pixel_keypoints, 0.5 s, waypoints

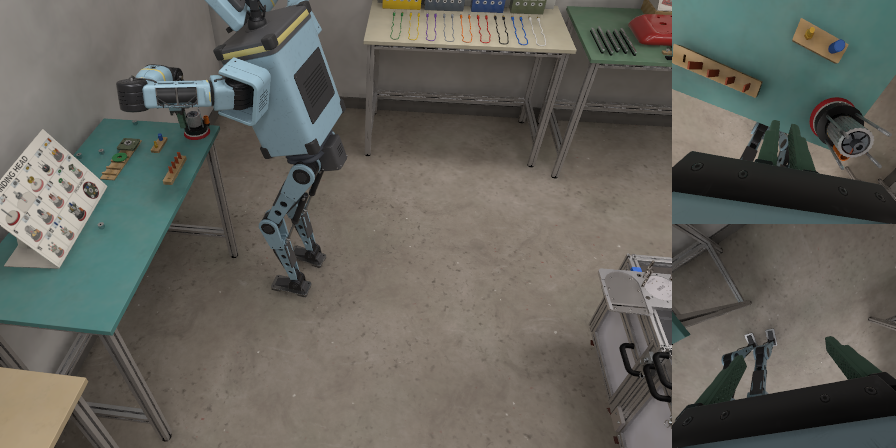R -405 -746 2386, 2 73 69, 34 -65 68, 110. L -619 -406 2100, 2 72 70, -5 -69 72, 14. Base. Camera 2107, -2 -72 -70

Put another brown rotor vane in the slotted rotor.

R408219500405266500418248500 L324366454333401456331409456
